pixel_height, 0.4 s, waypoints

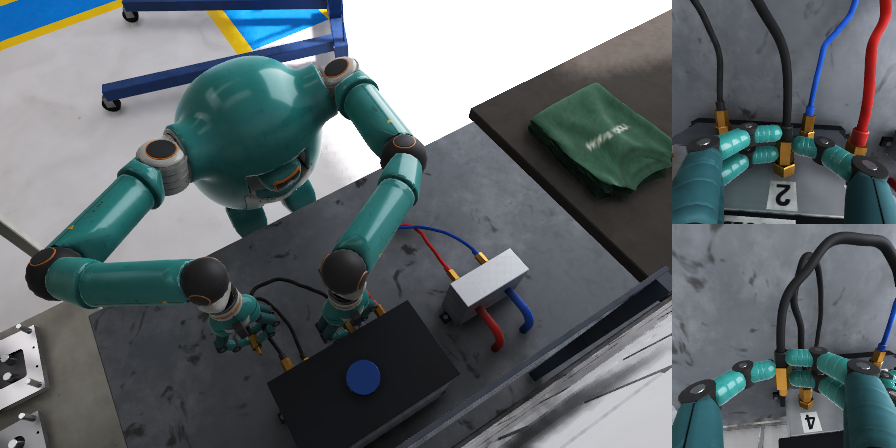R -202 858 261, 13 99 -9, 86 -7 51, 9, tips 0 -16 130, 12 9 130, -12 12 130. L -22 885 290, -1 100 -5, 87 3 50, 9, tips 0 15 129, 12 -10 130, -12 -13 130. Base. Camera 998, -4 86 52, 100 5 0

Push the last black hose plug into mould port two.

R253337140499500499491t500515492i500486491m500486492 L346325114501500500501t500502500i500498500m500499501 B500500500
